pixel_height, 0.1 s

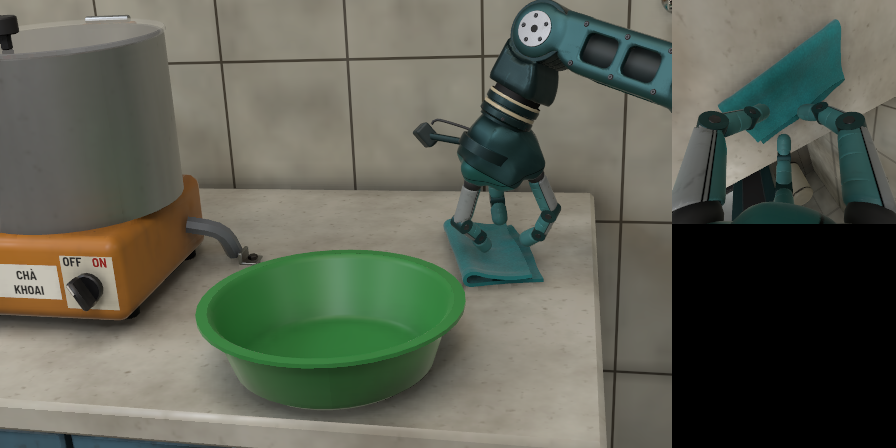R 173 399 1048, 8 94 34, 86 -24 45, 39, tips 0 -29 152, 24 14 152, -24 14 151. Camera 449, -2 34 94, 100 7 0

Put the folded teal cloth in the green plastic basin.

R501231055477501505498t500501500i499499501m500500501
